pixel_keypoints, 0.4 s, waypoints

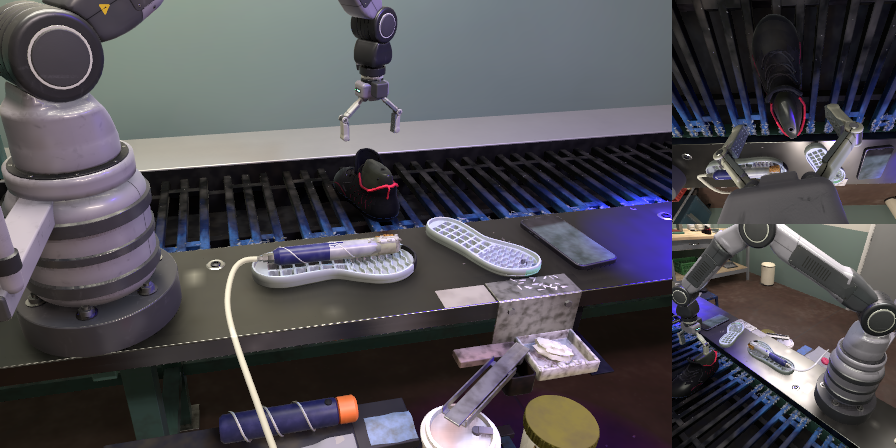R 63 -162 1036, 0 88 48, 90 -20 38, 92. Camera 495, 1 -88 -48

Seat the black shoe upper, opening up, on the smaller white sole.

R536351539507448539559433536
